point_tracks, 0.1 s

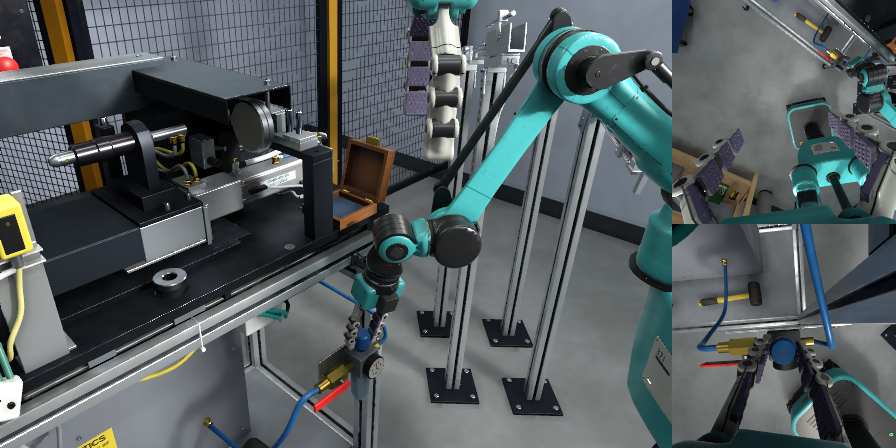R 51 223 1060, -19 78 60, 87 -15 47, 37. L 82 -82 486, 0 89 47, -1 -47 89, 116. Camera 1349, 0 -89 -47
0: (374.6, 292.7, 0.988)
1: (348.5, 338.3, 1.047)
2: (372.7, 331.2, 1.073)
10: (435.1, -9.4, 0.430)
11: (413.9, 112.5, 0.546)
12: (437.1, 160.1, 0.426)

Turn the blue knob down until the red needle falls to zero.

0: (373.8, 292.5, 0.988)
1: (355.1, 341.7, 1.044)
2: (365.2, 326.5, 1.079)
10: (434.9, -9.1, 0.430)
11: (413.7, 112.7, 0.546)
12: (436.8, 160.3, 0.426)
